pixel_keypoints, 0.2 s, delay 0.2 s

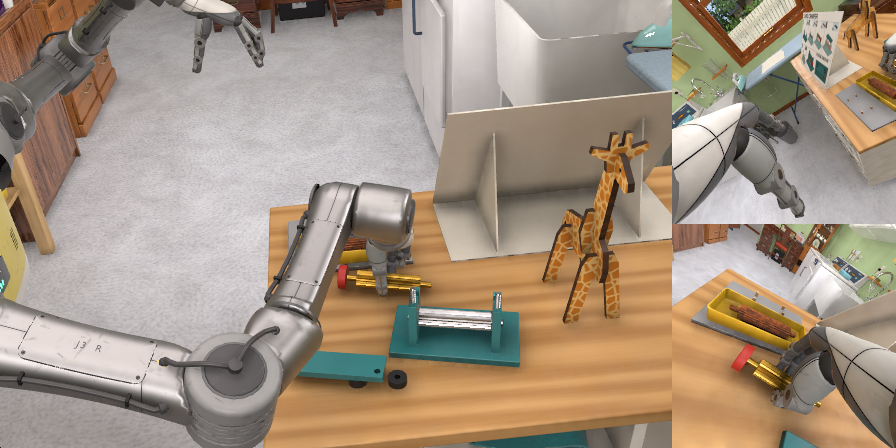R 80 92 1187, 3 83 56, 20 -56 81, 28, tips 15 28 134, 26 71 136, 7 73 135, -11 43 71. L -214 -317 1402, 8 83 55, -98 16 -10, 104, tips 9 10 133, 25 -112 135, 6 -113 135, -11 -113 131. Camera 758, -8 -83 -55

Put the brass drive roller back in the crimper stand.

R547492500545589506547572494t501503500i500496499m500494500r500500500 L381169500360266500422253500
